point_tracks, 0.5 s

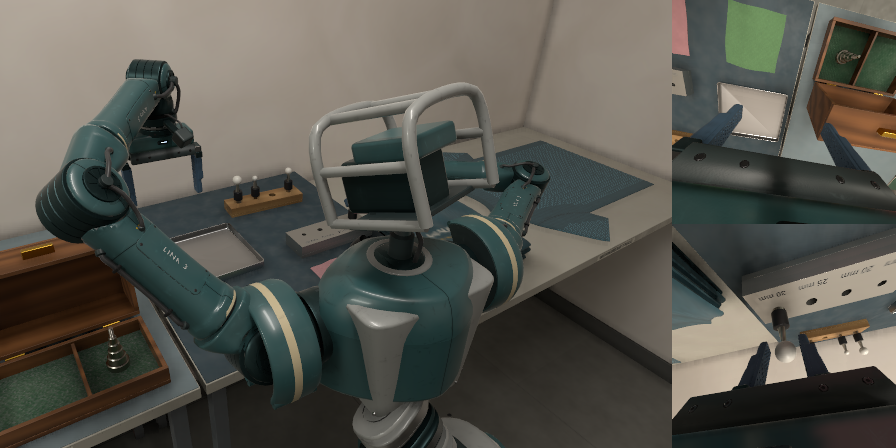R 54 -63 1321, -42 29 86, -84 24 -49, 40. L -316 -60 946, -5 86 51, -84 24 -48, 110. Base. Camera 718, 5 -86 -51
0: (378.3, 182.2, 1.218)
1: (365.1, 196.3, 1.336)
2: (346.0, 201.3, 1.307)
10: (156.8, 129.3, 0.885)
11: (129.0, 198.4, 0.914)
12: (199.1, 183.7, 0.978)
base: (0.000, 0.000, 0.000)

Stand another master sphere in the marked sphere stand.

0: (354.1, 160.3, 1.198)
1: (342.9, 176.6, 1.316)
2: (323.0, 181.3, 1.287)
10: (156.8, 129.4, 0.885)
11: (128.9, 198.4, 0.915)
12: (199.1, 183.8, 0.978)
